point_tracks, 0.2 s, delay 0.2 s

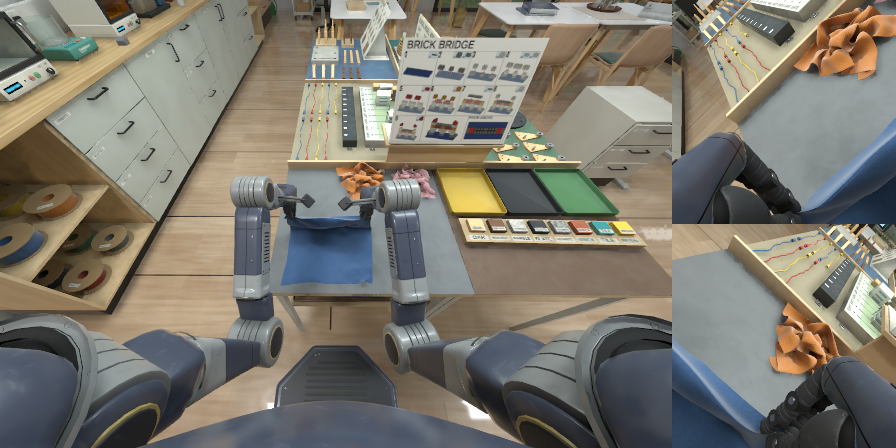R 92 -26 678, 0 57 82, -15 -81 57, 0, tips 16 40 125, 27 49 125, 5 49 125, -10 43 56, -22 41 51. L -134 -32 681, -1 58 81, -15 81 -57, 0, tips 14 -37 126, 19 -48 125, 6 -47 126, -10 -43 56, -22 -41 51. Base. Head 0 54. Camera 644, 0 -58 -81
0: (370.6, 186.1, 0.580)
1: (366.0, 216.9, 0.672)
2: (364.5, 211.7, 0.684)
3: (0.016, 0.040, 0.125)
4: (0.027, 0.049, 0.125)
5: (0.005, 0.049, 0.125)
6: (-0.010, 0.043, 0.056)
7: (-0.022, 0.041, 0.051)
10: (283.7, 184.0, 0.583)
11: (290.0, 215.1, 0.675)
12: (291.7, 209.9, 0.687)
13: (0.014, -0.037, 0.126)
14: (0.019, -0.048, 0.125)
15: (0.006, -0.047, 0.126)
16: (-0.010, -0.043, 0.056)
17: (-0.022, -0.041, 0.051)
base: (0.000, 0.000, 0.000)
head: (0.001, 0.949)

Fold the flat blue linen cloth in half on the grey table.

0: (371.5, 191.5, 0.563)
1: (366.8, 222.5, 0.655)
2: (365.2, 217.0, 0.667)
3: (0.019, 0.071, 0.110)
4: (0.019, 0.035, 0.119)
5: (0.005, 0.037, 0.117)
6: (-0.010, 0.044, 0.056)
7: (-0.021, 0.041, 0.052)
10: (281.7, 189.3, 0.567)
11: (288.4, 220.6, 0.658)
12: (290.2, 215.2, 0.670)
13: (0.019, -0.071, 0.110)
14: (0.020, -0.036, 0.119)
15: (0.005, -0.033, 0.117)
17: (-0.021, -0.041, 0.051)
